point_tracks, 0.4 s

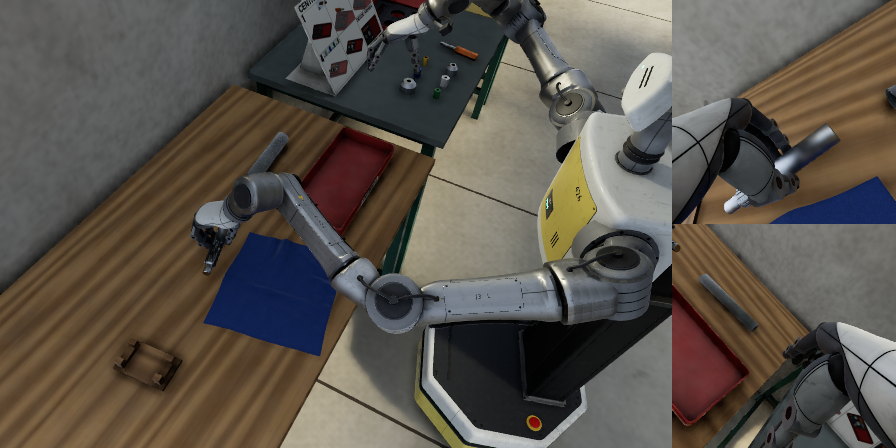R 155 -416 1276, -5 62 78, -98 -16 7, 104, tips 9 -10 133, 25 112 135, 7 113 135, -11 113 131. L -271 32 1121, -6 62 78, 98 20 -8, 21, tips 16 -33 134, 24 -70 135, 6 -70 135, -11 -70 131. Base. Camera 1803, 5 -62 -78
0: (400.2, 24.3, 1.183)
1: (416.5, 70.2, 1.272)
2: (370.4, 63.7, 1.281)
3: (0.009, -0.010, 0.133)
4: (0.025, 0.112, 0.135)
5: (0.007, 0.113, 0.135)
6: (-0.011, 0.113, 0.131)
10: (212.0, 203.3, 1.027)
11: (227.6, 238.6, 1.119)
12: (210.8, 235.1, 1.123)
13: (0.016, -0.033, 0.134)
14: (0.024, -0.070, 0.135)
15: (0.006, -0.070, 0.135)
16: (-0.011, -0.070, 0.131)
base: (0.000, 0.000, 0.000)

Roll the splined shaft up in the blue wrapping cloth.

0: (400.3, 24.4, 1.182)
1: (416.5, 70.4, 1.271)
2: (370.4, 63.8, 1.280)
10: (245.7, 215.6, 0.998)
11: (256.2, 250.1, 1.090)
12: (245.2, 247.7, 1.093)
13: (0.018, -0.065, 0.120)
14: (0.022, -0.051, 0.129)
15: (0.006, -0.060, 0.131)
16: (-0.011, -0.065, 0.130)
